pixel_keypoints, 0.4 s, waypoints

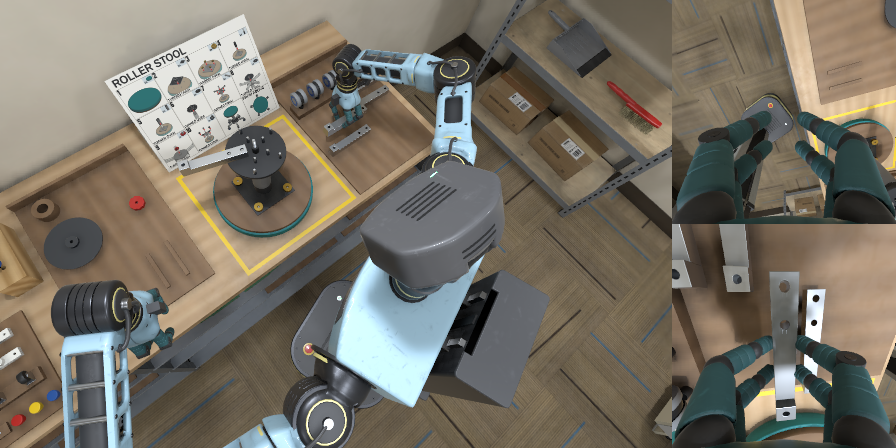R 31 -339 1209, -1 44 90, 62 71 -34, 18, tips 19 -16 130, 19 17 130, -19 17 130, -19 -17 131. L -329 183 687, -8 35 93, -37 -88 29, 26, tips 18 21 131, 19 -21 131, -19 -21 131, -19 21 131. Base. Camera 1861, 9 -35 -93

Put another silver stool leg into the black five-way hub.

R480278385478324393479333394t500519491i500471485m500470484r500529484 L292637500317628501323668499i500500500m500500499r500500500 B500500500
